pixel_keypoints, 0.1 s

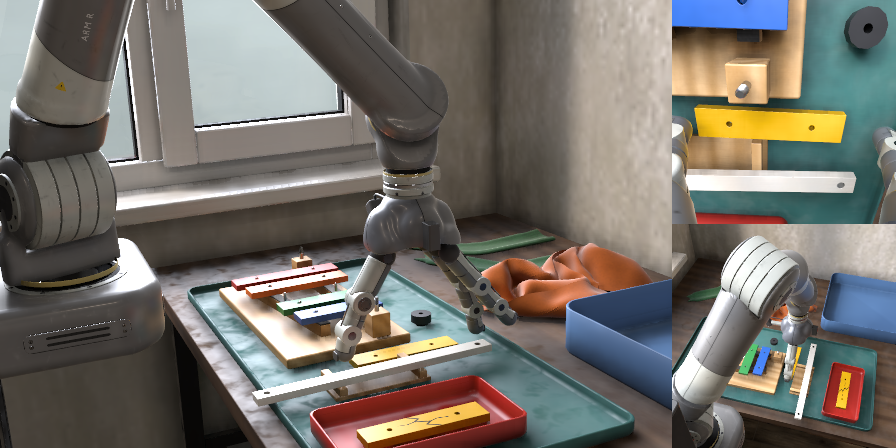R 96 133 1061, 5 97 25, 93 -14 34, 152, tips 0 -92 176, 30 125 157, 0 90 179, -30 119 162. Camera 1197, -5 -97 -25

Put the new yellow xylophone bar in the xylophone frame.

Rt500499500i500500501m500500500r500505495
